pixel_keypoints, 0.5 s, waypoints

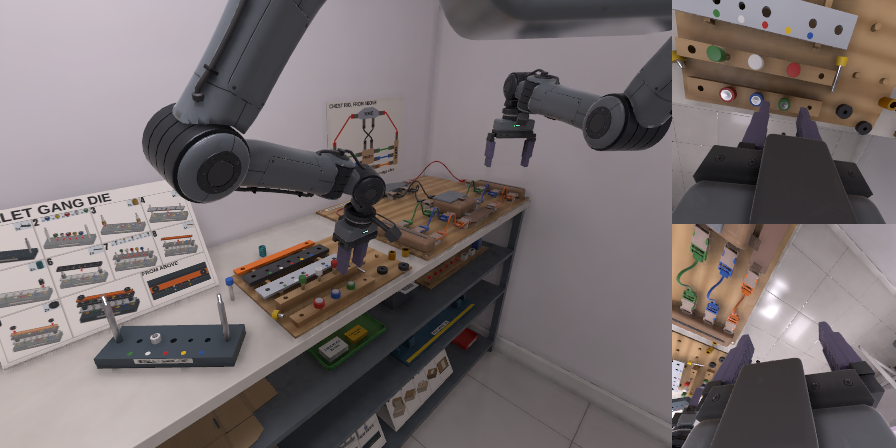R 506 -184 971, 2 91 40, 100 1 -8, 94. L 33 95 776, -12 84 53, 74 -28 61, 40. Base. Camera 490, -2 -92 -40

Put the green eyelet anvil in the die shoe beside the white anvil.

R676344500 L521527532522579529505593530 B500500500
